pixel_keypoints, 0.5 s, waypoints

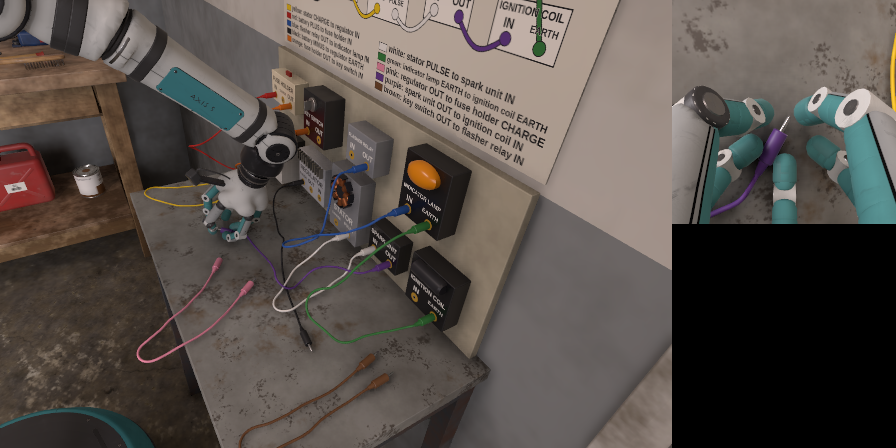R -234 0 877, -52 59 62, 54 -34 77, 33, tips 0 -25 146, 24 -8 147, 15 20 146, -13 19 146, -22 -9 146. Base. Camera 553, 5 -80 -59

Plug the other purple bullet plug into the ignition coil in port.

R408447502380505510393497496t500511500i489504499m494491499r502495501l505503501 B500500500
